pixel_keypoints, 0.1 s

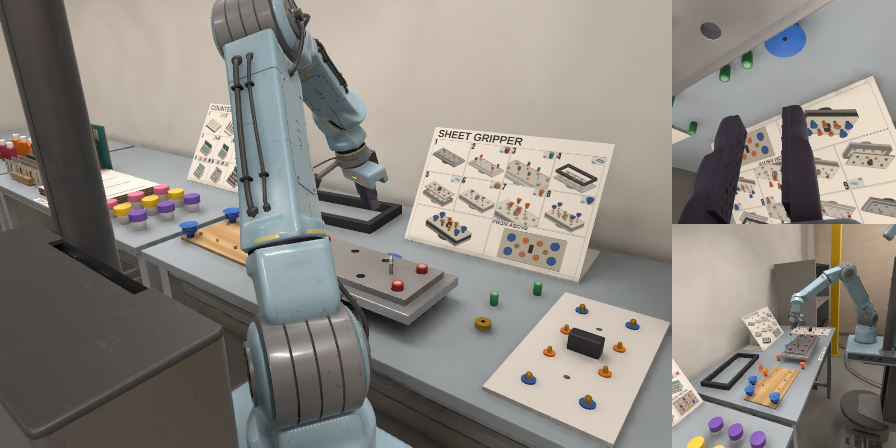R 63 -51 1039, 30 82 49, -49 -31 82, 25. Base. Camera 1370, -4 -93 -37

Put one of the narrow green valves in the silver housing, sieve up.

R543374503559460498546451498
